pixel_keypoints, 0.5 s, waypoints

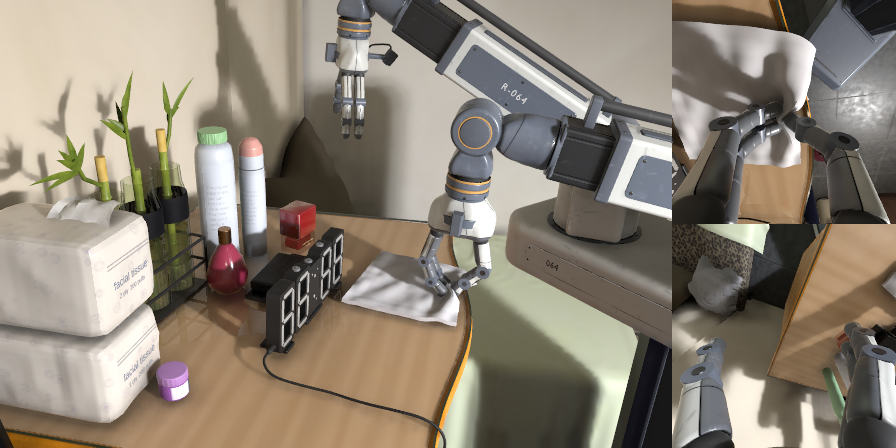R 15 -198 1143, -10 89 45, 18 46 -87, 126, tips 0 -75 146, 12 74 147, -12 74 147. L 170 91 912, -6 90 43, 91 22 -34, 1, tips 0 8 143, 12 -9 145, -12 -10 145. Camera 476, 1 -91 -41

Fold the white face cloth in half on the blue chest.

L609432492602547494591542492t500497499i500503499m500503499
